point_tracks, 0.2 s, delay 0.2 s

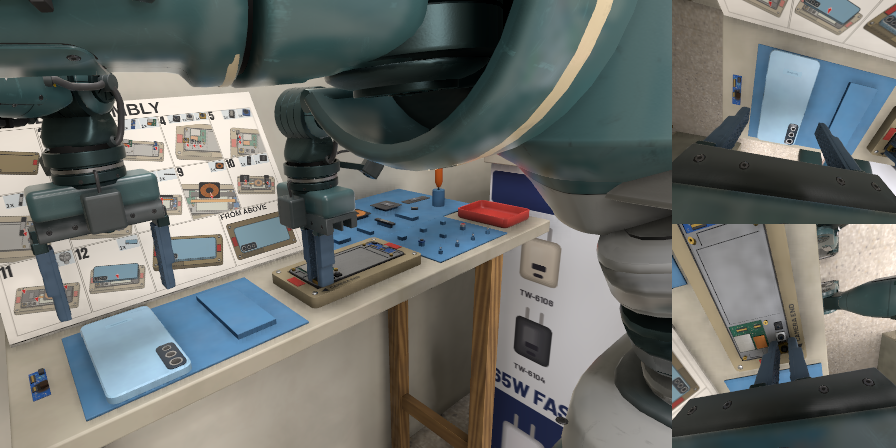R -21 67 580, 6 95 31, 61 21 -76, 13. L -231 71 460, 6 95 31, 79 -23 56, 92. Base. Camera 271, -6 -95 -31
0: (312.2, 185.3, 0.543)
1: (312.1, 269.0, 0.593)
2: (326.6, 276.4, 0.567)
10: (90.7, 179.0, 0.422)
11: (170.0, 274.0, 0.491)
12: (56.4, 307.7, 0.428)
base: (0.000, 0.000, 0.000)

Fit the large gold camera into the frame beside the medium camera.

0: (312.2, 184.9, 0.542)
1: (309.0, 267.1, 0.598)
2: (330.1, 277.9, 0.561)
10: (90.7, 179.0, 0.422)
11: (170.0, 274.1, 0.491)
12: (56.4, 307.8, 0.428)
